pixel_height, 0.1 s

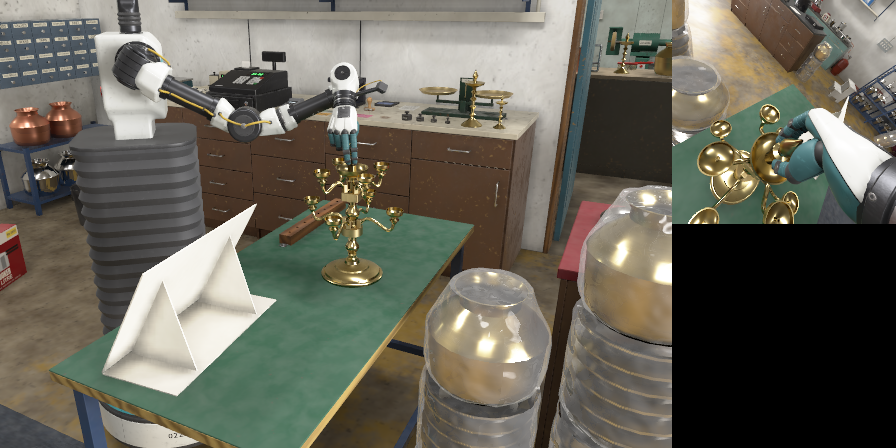R 40 397 1478, 8 100 -3, -11 -2 -99, 22, tips 14 26 124, 23 63 125, 6 63 125, -10 43 56, -22 42 51. Base. Camera 740, 0 37 93, 100 1 0

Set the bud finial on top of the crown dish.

R351158341500500500485t501507498i499496499m500498500r500500500l500500500 B500500500
